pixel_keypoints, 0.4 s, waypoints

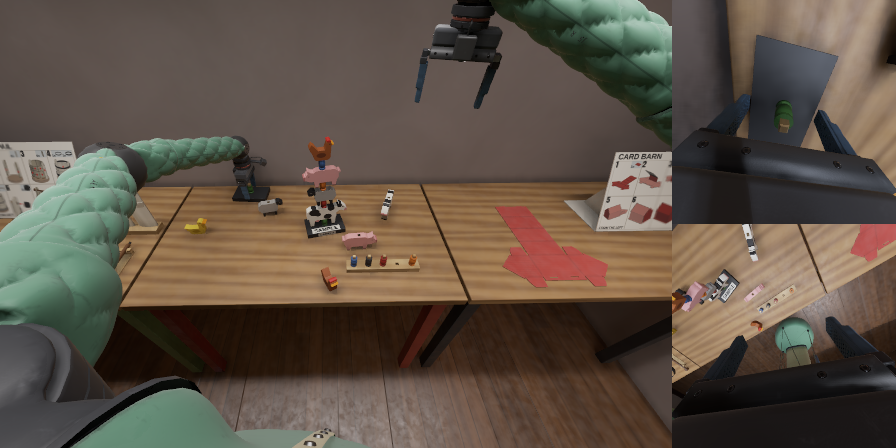R 236 -266 542, 0 71 70, 96 21 -21, 110. L -387 -155 1157, 0 71 70, -5 70 -71, 91. Base. Camera 739, 0 -71 -70

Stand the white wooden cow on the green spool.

R630206501579307501643316501 L406400472409448473416426475 B500500500
